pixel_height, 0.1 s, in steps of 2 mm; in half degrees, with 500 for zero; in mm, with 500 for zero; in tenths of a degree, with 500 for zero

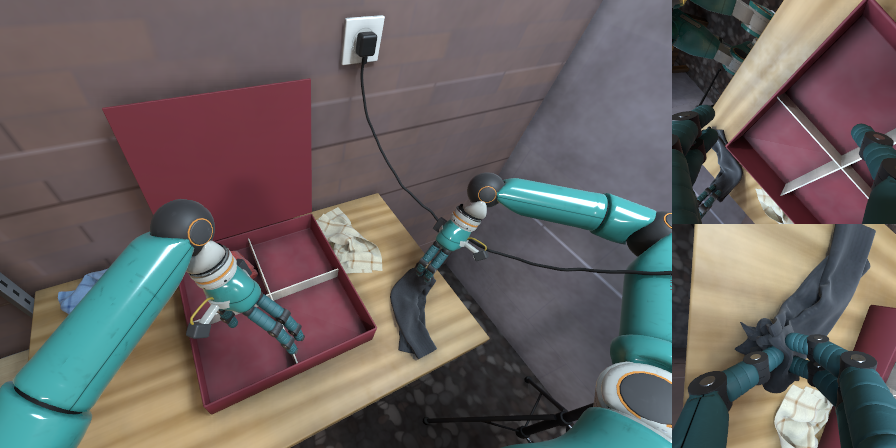R 270 647 421, -32 90 -30, -65 -44 -62, 1, tips 0 -9 143, 12 9 146, -12 9 145. L -81 540 224, 34 93 -15, -85 38 37, 120, tips 0 70 145, 12 -68 146, -12 -68 146. Base. Camera 1447, 6 75 65, 100 -8 0

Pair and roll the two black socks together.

R425272401491500509499t500506497i500494498m500494498 L260329453500500500499t500500500i500500500m500500501
